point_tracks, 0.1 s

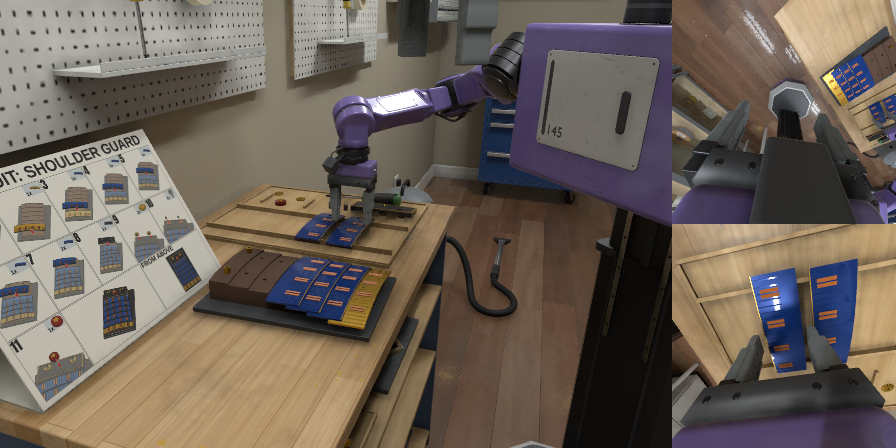R 34 -18 1172, -1 93 36, -94 -13 32, 62. L 96 -163 497, -1 93 36, -36 -34 87, 94. Base. Camera 462, 1 -93 -36
0: (351.7, 160.6, 1.129)
1: (368.7, 217.0, 1.159)
2: (332.9, 212.2, 1.185)
10: (449.7, -104.2, 0.454)
11: (409.2, 42.9, 0.547)
12: (475.3, 49.8, 0.448)
base: (0.000, 0.000, 0.000)

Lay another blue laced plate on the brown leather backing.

0: (351.4, 161.0, 1.131)
1: (368.4, 217.2, 1.162)
2: (332.7, 212.3, 1.188)
10: (449.4, -104.0, 0.454)
11: (408.9, 43.2, 0.547)
12: (475.0, 50.1, 0.448)
